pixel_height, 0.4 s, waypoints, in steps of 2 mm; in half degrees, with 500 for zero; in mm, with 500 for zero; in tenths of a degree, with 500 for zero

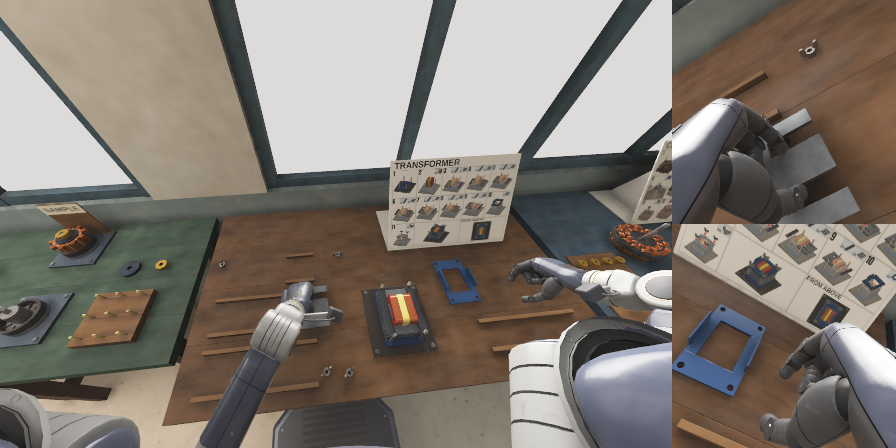R 467 538 248, -19 98 -1, -9 -1 100, 24, tips 15 20 124, 15 74 125, 6 44 74, -10 41 66, -21 39 59. L -66 622 233, 18 98 4, 12 2 -99, 18, tips 17 -25 124, 16 -71 125, 6 -45 62, -10 -43 56, -22 -42 51. Base. Camera 1455, 0 76 65, 100 0 0

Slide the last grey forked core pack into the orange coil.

R519287458t501500500i500500500m500500500r500500500l500500500 L355313437500503501485t502471490i504529490m500500500r500500500l500500500
